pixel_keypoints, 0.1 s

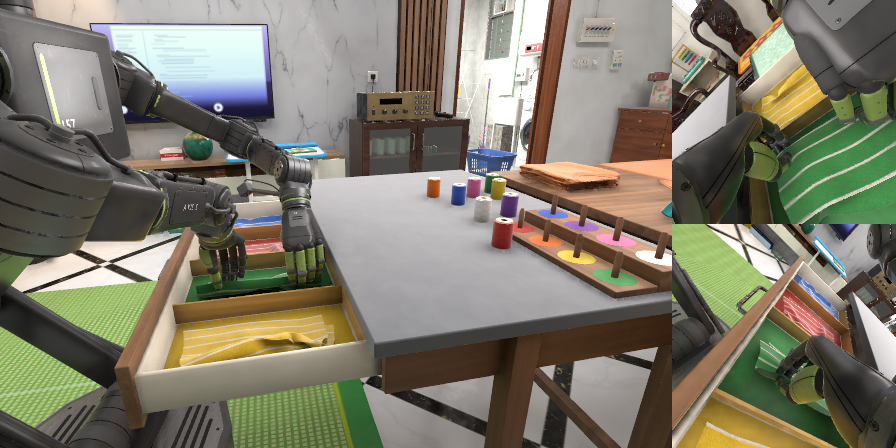R -230 118 754, 2 94 33, -18 -33 93, 0, tips 16 43 122, 21 58 125, 4 57 124, -12 54 122, -28 56 109. L -82 108 779, 3 94 33, -18 -32 93, 0, tips 15 -43 121, 21 -57 124, 5 -59 124, -12 -56 122, -27 -57 109. Base. Camera 1041, -2 -94 -33

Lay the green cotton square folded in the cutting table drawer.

R376506495383595495384588495t500503498i500495498m500499500r500500500l500500500 L454497495457577491458582498t501497499i500503499m500500500r500499500l500500500 B500500500
